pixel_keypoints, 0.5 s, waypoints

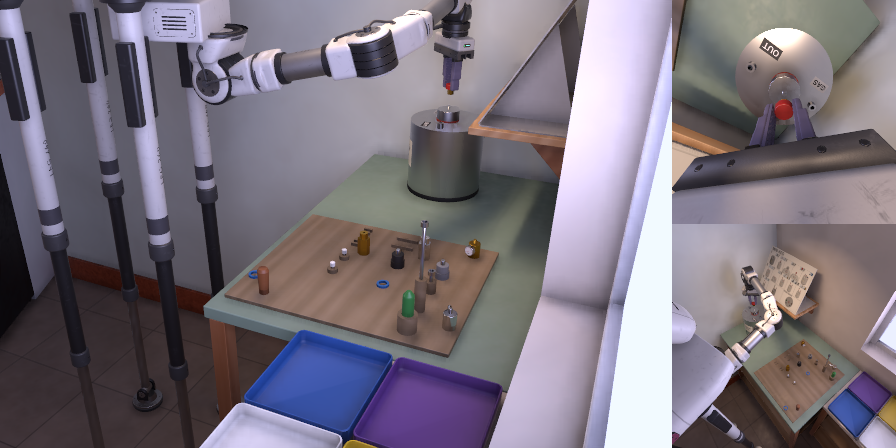R 289 -352 1691, 0 89 46, -39 -42 82, 24. Base. Camera 741, 0 -89 -46

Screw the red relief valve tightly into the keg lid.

R617227504616301507609297501 B500500500
